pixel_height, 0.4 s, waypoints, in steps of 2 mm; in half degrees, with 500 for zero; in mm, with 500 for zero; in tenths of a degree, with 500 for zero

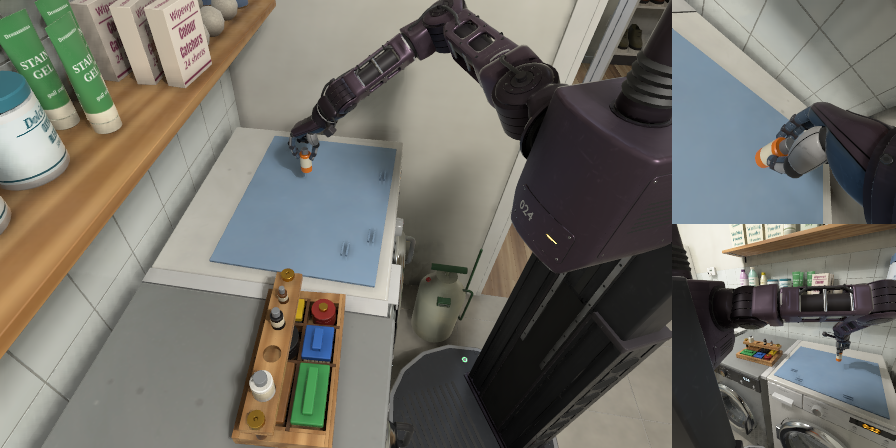R -85 642 870, 0 100 1, -96 -1 28, 23, tips 14 21 104, 18 56 105, 4 57 105, -8 34 56, -18 33 50. Base. Camera 1603, 0 72 69, 100 1 0

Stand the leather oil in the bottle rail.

R297185494500494499485t500511497i500496499m500494498r500500500l501500500 B500500500
